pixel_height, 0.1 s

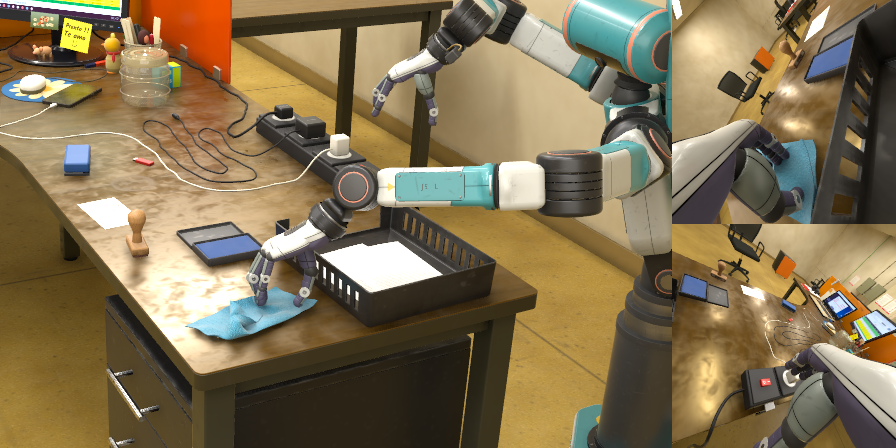R 169 686 2069, 0 100 0, -96 0 26, 93, tips 15 -10 122, 21 103 119, 4 105 123, -13 105 119, -28 101 98. L -42 840 1584, -5 98 -19, 100 4 -5, 41, tips 16 -20 122, 21 -76 123, 4 -76 123, -12 -76 120, -28 -78 107. Camera 858, 2 41 91, 100 -5 0

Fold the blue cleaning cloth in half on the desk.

R402114171 L280301013500483500501t499501501i500500500m500500500r500500500l500499500
